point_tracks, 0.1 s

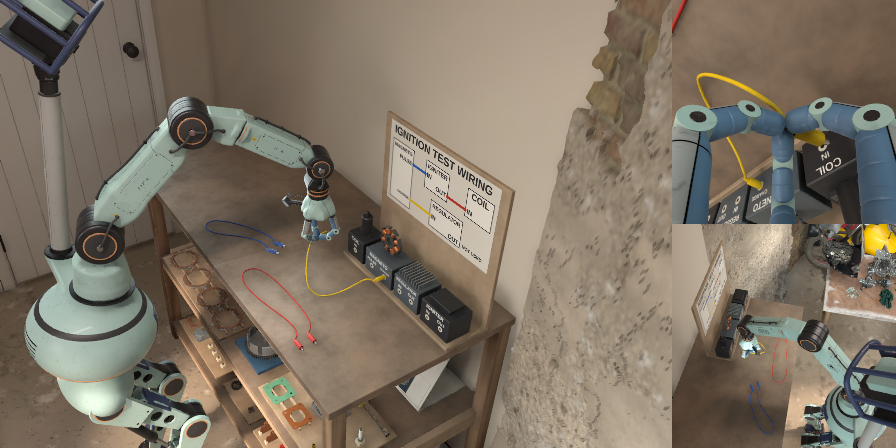R -50 42 1901, -1 81 58, 68 -42 60, 3, tips 0 -8 131, 10 4 132, -9 4 131. Base. Camera 1258, 1 -81 -59
0: (317.2, 202.9, 1.831)
1: (314.6, 239.7, 1.894)
2: (320.3, 236.1, 1.908)
3: (0.000, -0.008, 0.131)
4: (0.010, 0.004, 0.132)
5: (-0.009, 0.004, 0.131)
base: (0.000, 0.000, 0.000)

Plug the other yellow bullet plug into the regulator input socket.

0: (317.6, 201.9, 1.831)
1: (315.0, 238.2, 1.896)
2: (320.6, 235.6, 1.906)
4: (0.006, 0.004, 0.130)
5: (-0.006, 0.004, 0.129)
